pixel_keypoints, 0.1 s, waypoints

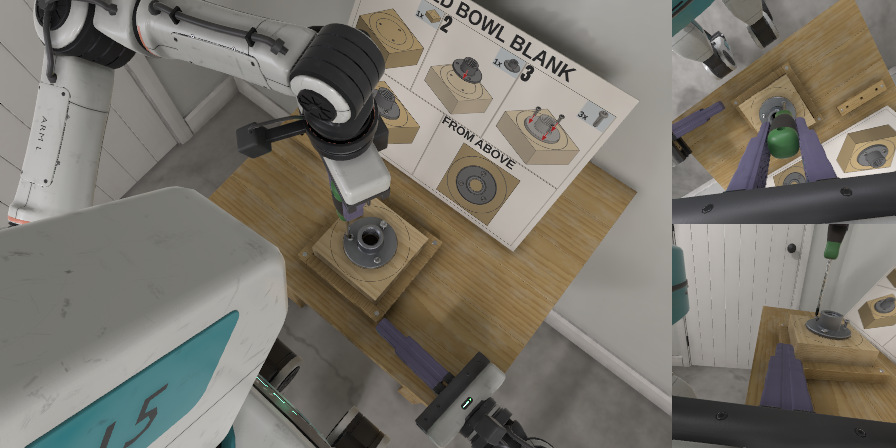R 74 157 779, -68 -60 43, 72 -67 20, 0. L 13 -34 667, 5 34 94, -41 -85 32, 31. Base. Camera 1641, -5 -34 -94

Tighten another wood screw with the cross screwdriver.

R610744501544663500553649500 L505392500504450492514466508 B500500500
